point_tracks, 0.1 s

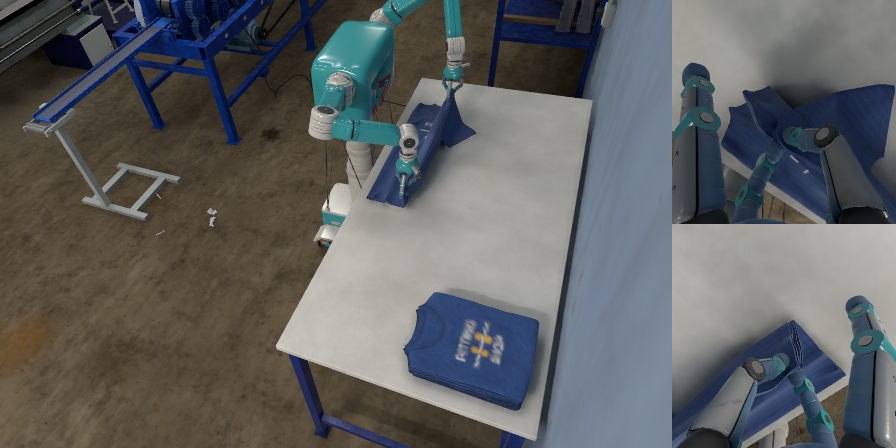R 267 -154 1864, 11 67 74, -91 -23 34, 1, tips 0 -2 123, 76 0 122, 0 12 123, -75 0 122. L 514 -593 2230, 10 66 74, 92 22 -32, 1, tips 0 8 121, 85 0 118, 0 -7 120, -75 0 122. Base. Camera 1425, -11 -67 -74
0: (407.0, 156.9, 1.776)
1: (409.7, 182.1, 1.861)
2: (404.4, 181.0, 1.868)
3: (0.000, -0.002, 0.123)
4: (0.076, 0.000, 0.122)
5: (0.000, 0.012, 0.123)
6: (-0.075, 0.000, 0.122)
10: (452.8, 65.2, 2.141)
11: (453.2, 89.7, 2.227)
12: (448.5, 89.0, 2.234)
13: (0.000, 0.008, 0.121)
14: (0.085, 0.000, 0.118)
15: (0.000, -0.007, 0.120)
16: (-0.075, 0.000, 0.122)
base: (0.000, 0.000, 0.000)

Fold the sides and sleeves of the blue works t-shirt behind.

0: (403.8, 154.1, 1.772)
1: (406.5, 179.5, 1.857)
2: (401.3, 178.4, 1.864)
3: (0.000, 0.014, 0.112)
5: (0.000, -0.012, 0.108)
10: (450.6, 62.5, 2.136)
11: (450.9, 87.2, 2.222)
12: (446.4, 86.5, 2.229)
13: (0.000, -0.003, 0.114)
15: (0.000, 0.009, 0.110)
16: (-0.076, 0.000, 0.122)
